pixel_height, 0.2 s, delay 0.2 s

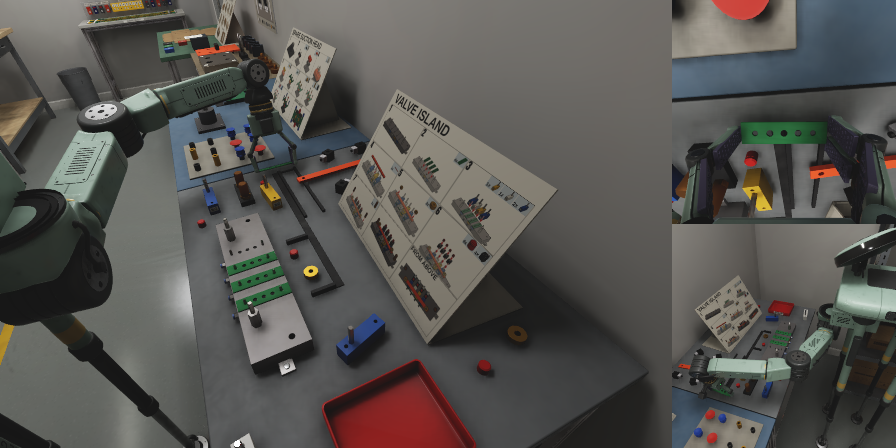R -206 491 870, 10 97 -23, 94 -2 33, 98. Base. Camera 517, -4 64 77, 100 6 0

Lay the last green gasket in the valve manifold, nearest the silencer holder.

R268144104504499501496 B500500500
